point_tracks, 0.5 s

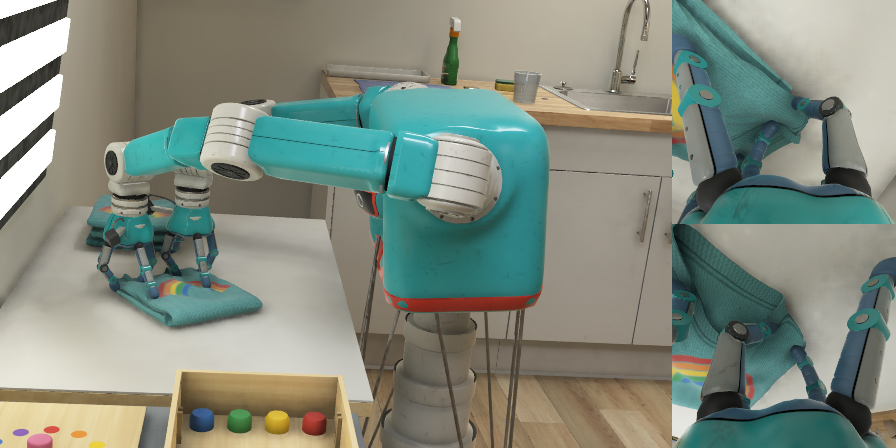R -265 85 1752, -9 95 28, 89 -6 46, 26, tips 0 -20 123, 95 0 110, 0 20 123, -93 0 111. L -359 101 1672, -9 96 27, -77 11 -63, 26, tips 0 21 123, 95 0 110, 0 -19 122, -96 0 108. Base. Camera 1343, 8 -96 -28
0: (190.8, 206.4, 1.718)
1: (175.6, 271.2, 1.741)
2: (200.1, 269.3, 1.762)
3: (0.000, -0.020, 0.123)
4: (0.095, 0.000, 0.110)
5: (0.000, 0.020, 0.123)
6: (-0.093, 0.000, 0.111)
10: (128.3, 214.6, 1.639)
11: (113.9, 283.6, 1.657)
12: (138.4, 279.7, 1.686)
13: (0.000, 0.021, 0.123)
14: (0.095, 0.000, 0.110)
15: (0.000, -0.019, 0.122)
16: (-0.096, 0.000, 0.108)
base: (0.000, 0.000, 0.000)

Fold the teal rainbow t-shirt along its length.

0: (190.3, 207.8, 1.718)
1: (182.1, 271.9, 1.748)
2: (192.7, 271.1, 1.757)
3: (0.000, -0.003, 0.115)
4: (0.090, 0.000, 0.114)
5: (0.000, -0.002, 0.111)
6: (-0.090, 0.000, 0.114)
10: (128.2, 216.3, 1.640)
11: (120.8, 284.1, 1.666)
12: (131.4, 282.4, 1.678)
13: (0.000, 0.006, 0.116)
14: (0.090, 0.000, 0.114)
15: (0.000, 0.000, 0.113)
16: (-0.091, 0.000, 0.112)
